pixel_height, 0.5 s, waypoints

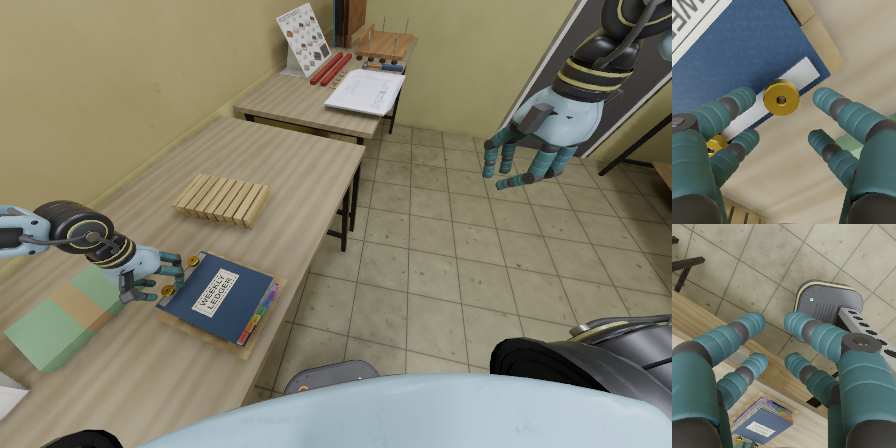R 290 255 288, 0 100 0, 34 0 -94, 12, tips 18 -21 131, 19 8 131, -19 8 131, -19 -21 131. L -392 493 195, 0 100 0, -86 0 -51, 40, tips 19 28 131, 19 -28 131, -19 -28 131, -19 28 131. Base. Camera 571, 0 80 59, 100 0 0

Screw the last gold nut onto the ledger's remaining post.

R507175315500500500501i500500500m500500500r500500500 L162283078500479500500t500501500i500500500m500500500r500500500 B500500500
